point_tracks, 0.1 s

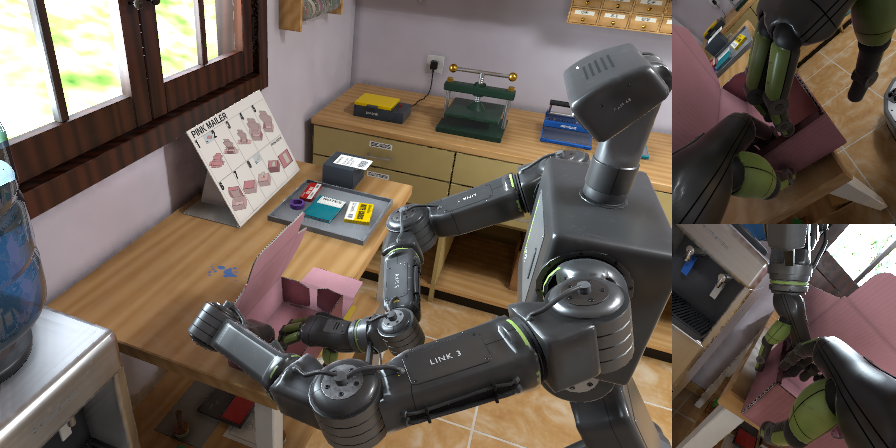R -67 259 1023, -44 65 62, -83 -55 -1, 65, tips 15 7 124, 21 88 126, 4 87 125, -12 88 121, -27 89 109. L -150 280 1055, -4 84 55, -39 49 -78, 7, tips 15 -42 124, 21 -65 125, 4 -65 124, -13 -67 122, -27 -68 109. Base. Camera 1644, 5 -85 -52
0: (326.6, 326.6, 0.949)
1: (318.3, 372.8, 1.024)
2: (280.6, 347.8, 1.023)
3: (0.015, 0.007, 0.124)
4: (0.021, 0.088, 0.126)
5: (0.004, 0.087, 0.125)
6: (-0.012, 0.088, 0.121)
7: (-0.027, 0.089, 0.109)
10: (255.8, 321.7, 0.990)
11: (254.5, 372.2, 1.045)
12: (261.6, 362.4, 1.066)
13: (0.015, -0.042, 0.124)
14: (0.021, -0.065, 0.125)
15: (0.004, -0.065, 0.124)
16: (-0.013, -0.067, 0.122)
17: (-0.027, -0.068, 0.109)
base: (0.000, 0.000, 0.000)

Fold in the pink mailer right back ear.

0: (325.1, 330.3, 0.955)
1: (315.7, 374.2, 1.030)
2: (284.1, 354.3, 1.030)
4: (0.021, 0.075, 0.126)
10: (255.6, 321.8, 0.990)
11: (255.3, 371.0, 1.047)
12: (260.4, 363.8, 1.063)
13: (0.015, -0.045, 0.123)
14: (0.021, -0.063, 0.125)
15: (0.004, -0.064, 0.123)
16: (-0.013, -0.066, 0.122)
17: (-0.027, -0.067, 0.109)
